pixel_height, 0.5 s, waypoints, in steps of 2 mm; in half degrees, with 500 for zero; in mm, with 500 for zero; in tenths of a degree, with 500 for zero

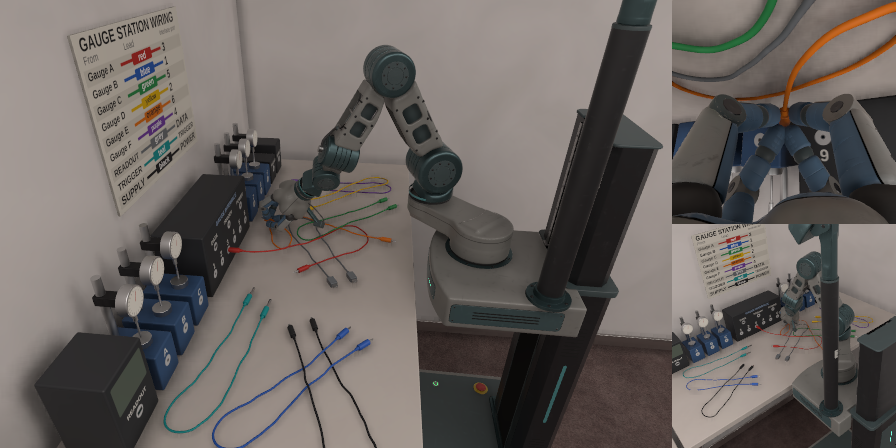R -185 661 1129, -62 70 36, -78 -51 -36, 8, tips 0 -17 157, 19 0 158, 0 10 154, -9 0 154. Base. Camera 1566, 0 52 85, 100 0 0

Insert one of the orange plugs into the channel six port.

R264213463495455489492t500520489i468500480m500479486r520500486 B500500500
